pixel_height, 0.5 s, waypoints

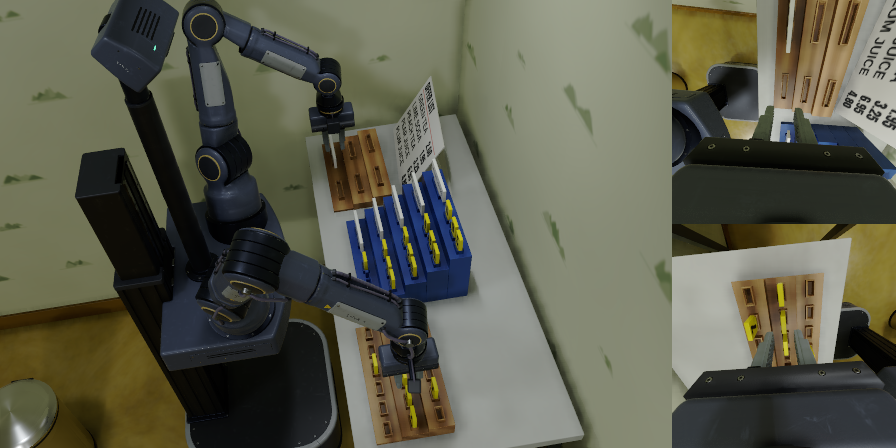R 48 1250 647, 0 100 0, -99 0 -14, 28. L -100 1186 1305, 0 100 0, 99 0 13, 28. Base. Camera 1370, -6 75 65, 100 8 0

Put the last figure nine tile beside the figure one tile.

R407394062500501500500 L334144184 B500500500
